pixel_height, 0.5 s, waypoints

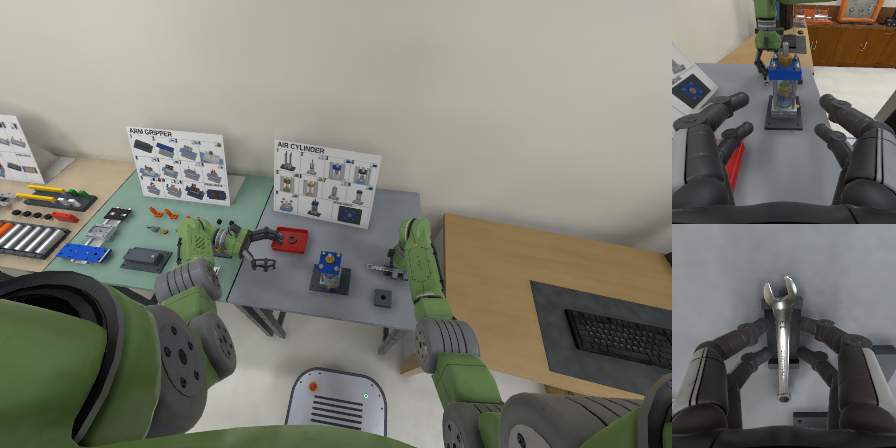R 224 827 388, 0 100 0, -14 0 -99, 27, tips 18 -22 146, 18 21 146, -18 22 146, -18 -21 146. L -193 687 386, 96 26 -14, -14 0 -99, 72, tips 18 44 147, 18 -44 147, -18 -43 147, -18 44 146. Base. Camera 846, 0 81 59, 100 0 0

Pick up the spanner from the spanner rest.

R396269018500500500491t500505500i500496500m500496500r500504500 L275251160500500500499t500500500i500500500m500500500r500500501 B500500500
